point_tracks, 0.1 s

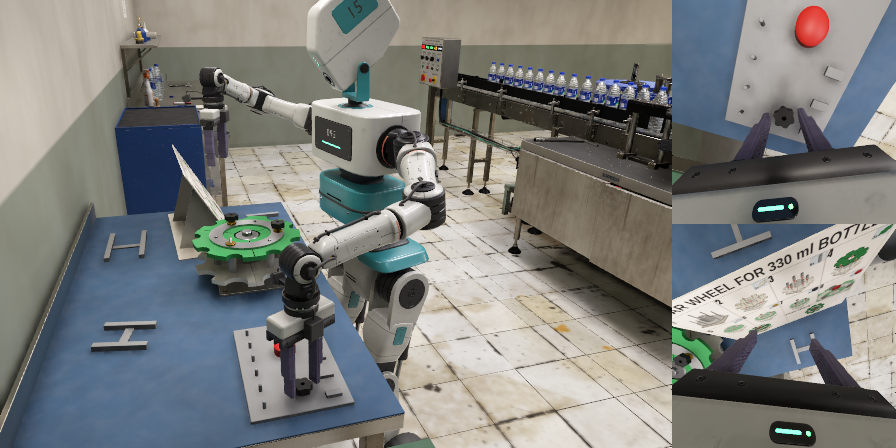R -391 -217 1727, -1 93 37, 15 -37 92, 98. L -65 309 1020, -1 93 37, 72 -25 65, 51. Base. Camera 699, 1 -93 -37
0: (213.8, 120.9, 1.682)
1: (209.9, 162.0, 1.672)
2: (222.7, 152.9, 1.781)
10: (300.6, 329.3, 0.975)
11: (315.1, 373.7, 1.043)
12: (287.3, 390.1, 0.997)
base: (0.000, 0.000, 0.000)

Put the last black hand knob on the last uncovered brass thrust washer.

0: (213.8, 120.9, 1.681)
1: (209.9, 161.9, 1.672)
2: (222.7, 152.9, 1.780)
10: (300.6, 331.3, 0.977)
11: (307.5, 380.0, 1.032)
12: (295.3, 387.2, 1.011)
